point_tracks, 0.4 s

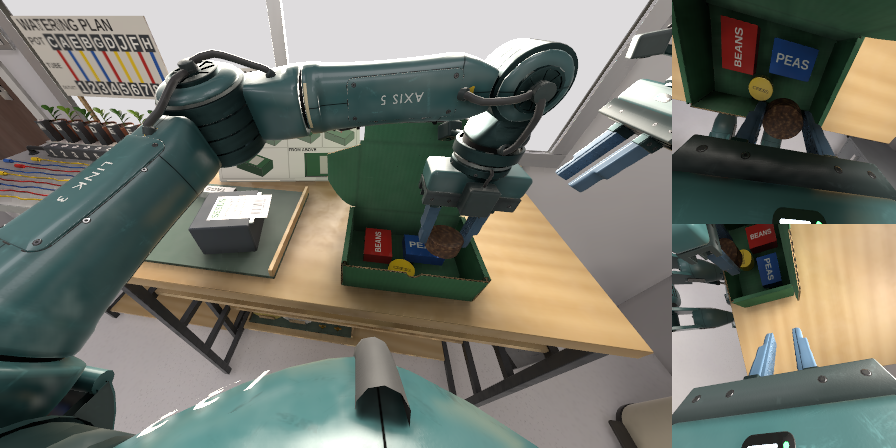R 361 -72 338, -42 62 66, 15 -67 72, 24. L 170 19 353, -1 73 68, 99 10 -10, 50. Base. Head 8 43. Camera 371, 0 -73 -68
0: (692.0, 95.9, 0.258)
1: (584.2, 183.3, 0.321)
2: (565.8, 168.0, 0.354)
10: (476.3, 165.8, 0.271)
11: (465.9, 237.4, 0.350)
12: (420.2, 232.5, 0.356)
base: (0.000, 0.000, 0.000)
head: (0.141, 0.750)

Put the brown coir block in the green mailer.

10: (472.8, 210.5, 0.311)
11: (461.0, 265.1, 0.390)
12: (426.9, 261.1, 0.396)
head: (0.138, 0.748)
